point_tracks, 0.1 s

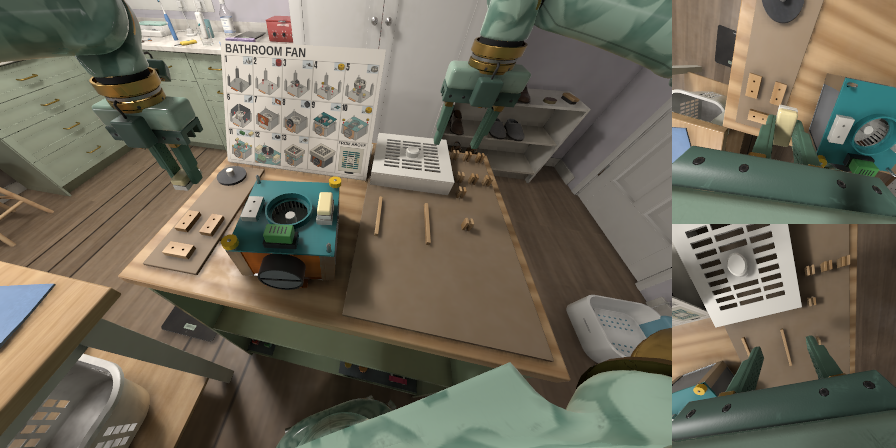R 237 -167 439, 0 64 77, 98 16 -14, 60. L -263 -86 391, -1 64 77, 99 9 -6, 23. Base. Head -17 50. Camera 1263, 0 -64 -77
0: (488.3, 65.7, 0.347)
1: (434.9, 135.6, 0.445)
2: (477.8, 140.2, 0.434)
10: (139.3, 100.6, 0.299)
11: (196.3, 174.5, 0.390)
12: (172.8, 172.6, 0.393)
base: (0.000, 0.000, 0.000)
head: (-0.296, 0.874)

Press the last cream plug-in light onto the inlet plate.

0: (488.3, 65.6, 0.347)
1: (434.9, 135.6, 0.445)
2: (477.8, 140.2, 0.434)
10: (162.8, 102.8, 0.290)
11: (209.5, 177.3, 0.382)
12: (198.1, 176.7, 0.383)
